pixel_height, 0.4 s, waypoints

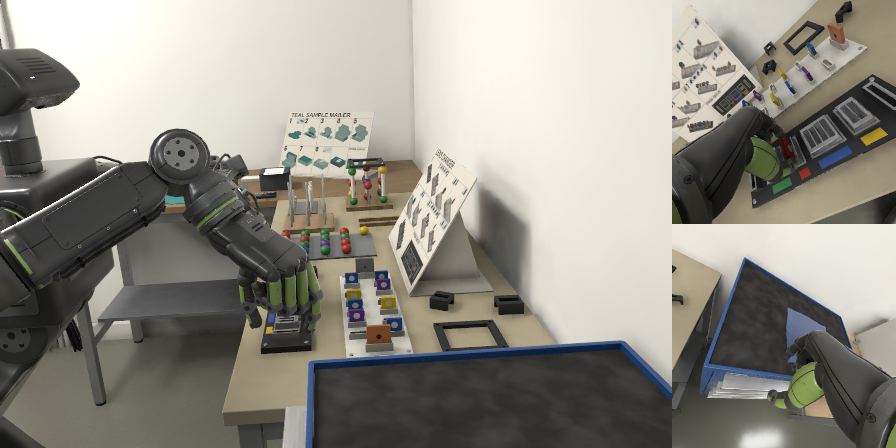R -84 317 654, 0 100 1, 94 0 -33, 36, tips 15 12 124, 15 81 125, 7 44 74, -10 40 66, -21 39 60. L -132 509 1198, 0 100 0, -100 0 -2, 17, tips 15 -25 124, 16 -68 125, 7 -45 63, -10 -42 56, -22 -42 51. Base. Camera 558, -2 29 96, 100 6 0

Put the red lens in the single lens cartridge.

R281320241500500500501t499499500i500500500m500500499r500499500l500500500 L288283063500500501511t500507500i499491500m500501507r500502506l501502505 B500500499
